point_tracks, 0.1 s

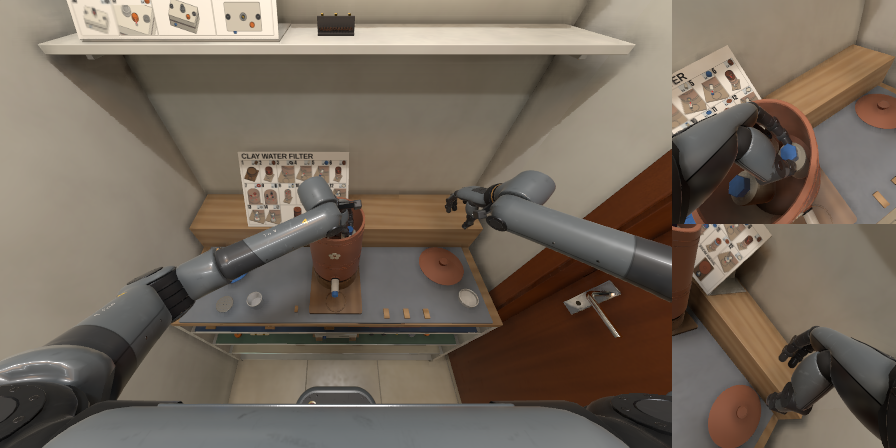R 375 -24 685, 10 60 79, -27 -75 60, 52, tips 17 12 124, 27 81 125, 6 81 124, -13 41 66. L 36 13 701, 26 76 60, -15 65 -75, 11, tips 16 -27 124, 25 -62 124, 6 -45 64, -14 -42 56. Base. Head 0 50. Camera 876, 0 -64 -77
0: (472.9, 186.4, 0.590)
1: (464.9, 224.0, 0.663)
2: (450.8, 206.8, 0.707)
3: (0.017, 0.012, 0.124)
4: (0.027, 0.081, 0.125)
5: (0.006, 0.081, 0.124)
6: (-0.013, 0.041, 0.066)
10: (336.8, 195.4, 0.629)
11: (346.0, 230.5, 0.690)
12: (347.1, 224.0, 0.712)
13: (0.016, -0.027, 0.124)
14: (0.025, -0.062, 0.124)
15: (0.006, -0.045, 0.064)
16: (-0.014, -0.042, 0.056)
base: (0.000, 0.000, 0.000)
head: (0.000, 0.873)

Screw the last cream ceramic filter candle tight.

0: (472.6, 186.4, 0.591)
1: (464.7, 224.1, 0.664)
2: (450.5, 206.8, 0.707)
3: (0.017, 0.013, 0.124)
10: (338.1, 194.3, 0.634)
11: (345.6, 229.3, 0.695)
12: (347.2, 225.3, 0.709)
13: (0.019, -0.041, 0.120)
14: (0.024, -0.051, 0.120)
15: (0.006, -0.045, 0.063)
16: (-0.013, -0.043, 0.056)
head: (0.003, 0.872)
